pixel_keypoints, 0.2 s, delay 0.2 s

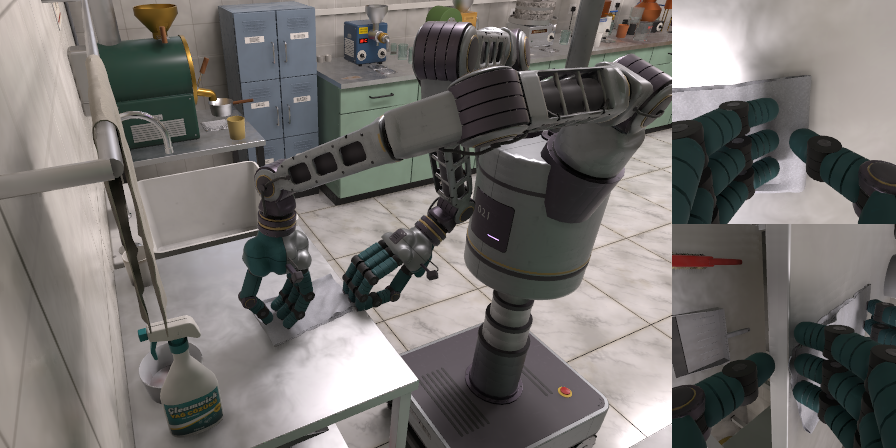R 69 196 1278, -71 71 5, -57 -52 -64, 20, tips 0 -25 232, 37 23 235, 0 24 235, -37 23 235. L -148 213 1170, -8 88 48, -87 18 -46, 10, tips 0 21 232, 37 -18 234, 0 -18 235, -37 -17 235. Camera 1695, 0 -86 -52

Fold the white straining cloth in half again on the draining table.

R556558496530612500520602496t500498500i500501500m500499499r500500499 L439568500434630501443628498t500499500i500500500m500500500r500500500
